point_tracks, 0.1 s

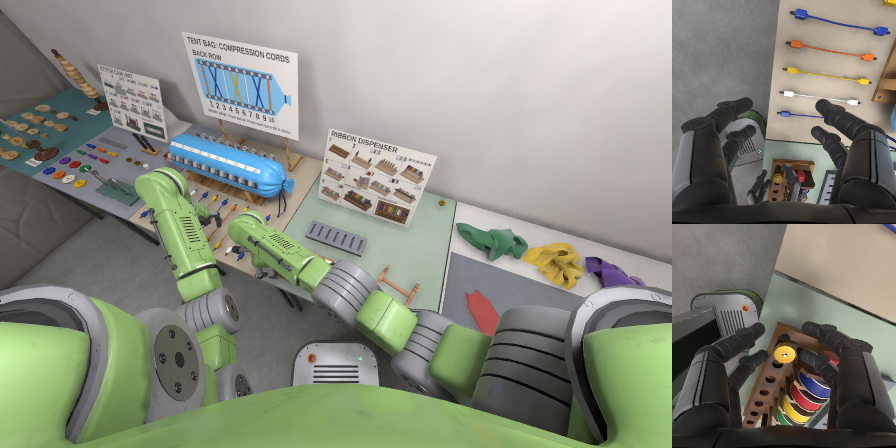R -224 146 782, 0 54 84, 0 -84 54, 40, tips 18 -28 147, 18 28 147, -18 27 147, -18 -28 147. L -420 32 725, -13 45 88, 28 -84 47, 69, tips 18 43 147, 18 -43 147, -18 -43 147, -18 43 147. Base. Head 0 57. Camera 805, 0 -54 -84
0: (261.6, 249.9, 0.681)
1: (269.5, 273.3, 0.766)
2: (272.2, 257.0, 0.798)
3: (0.018, -0.028, 0.147)
4: (0.018, 0.028, 0.147)
5: (-0.018, 0.027, 0.147)
6: (-0.018, -0.028, 0.147)
10: (188.5, 215.2, 0.619)
11: (212.5, 221.5, 0.746)
12: (197.4, 245.2, 0.704)
13: (0.018, 0.043, 0.147)
14: (0.018, -0.043, 0.147)
15: (-0.018, -0.043, 0.147)
16: (-0.018, 0.043, 0.147)
base: (0.000, 0.000, 0.000)
head: (0.002, 0.999)

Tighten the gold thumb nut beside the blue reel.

0: (261.7, 250.7, 0.679)
1: (271.2, 274.0, 0.764)
2: (270.9, 257.9, 0.796)
5: (-0.018, 0.028, 0.147)
6: (-0.018, -0.029, 0.147)
10: (188.6, 215.3, 0.619)
11: (212.6, 221.5, 0.746)
12: (197.3, 245.4, 0.704)
13: (0.018, 0.042, 0.147)
14: (0.018, -0.042, 0.147)
15: (-0.018, -0.042, 0.147)
16: (-0.018, 0.042, 0.147)
head: (-0.001, 0.999)
